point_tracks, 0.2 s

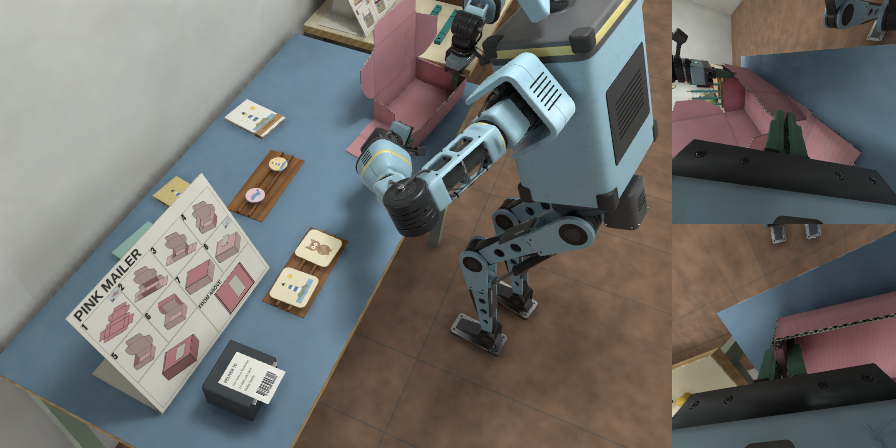R 373 -434 1918, 1 62 78, -58 64 -51, 9. L 201 -227 1716, 46 -17 87, -34 88 34, 4. Base. Camera 2041, 0 -64 -77
0: (461.2, 50.5, 1.824)
1: (457.5, 80.7, 1.925)
2: (453.0, 85.6, 1.910)
10: (391.2, 143.4, 1.611)
11: (405.9, 145.0, 1.720)
12: (409.1, 137.1, 1.712)
base: (0.000, 0.000, 0.000)

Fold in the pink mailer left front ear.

0: (460.7, 51.4, 1.826)
1: (456.5, 82.0, 1.926)
2: (452.7, 86.2, 1.913)
10: (388.0, 142.1, 1.635)
11: (403.4, 144.7, 1.744)
12: (406.5, 136.7, 1.736)
